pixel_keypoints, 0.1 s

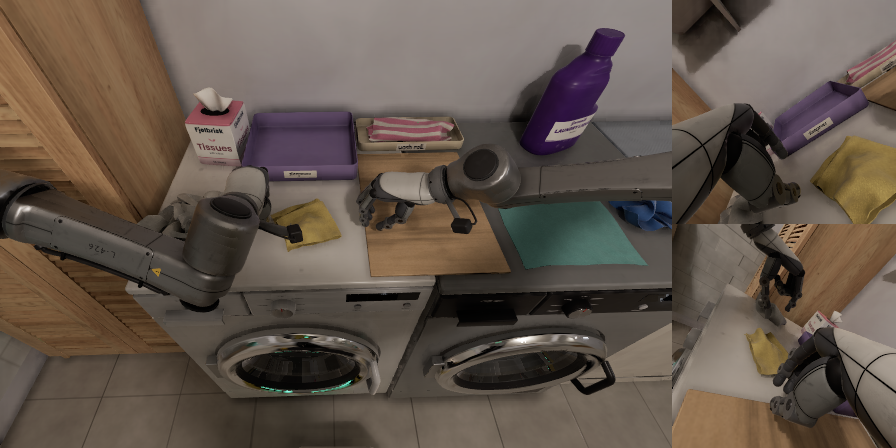R 78 -5 658, -28 55 79, -89 -46 0, 12, tips 16 37 134, 25 65 135, 6 65 135, -11 65 131. L -136 -35 628, -2 28 96, 7 96 -28, 21, tips 14 -25 134, 16 -77 135, 7 -47 80, -10 -43 71. Base. Head 0 49. Camera 547, 0 -66 -75

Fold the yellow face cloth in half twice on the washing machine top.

R563438500543500500531491500t500500500r500501500 L425426518436492501435460512t499504500i500496500m500500500r500500500 B500500500
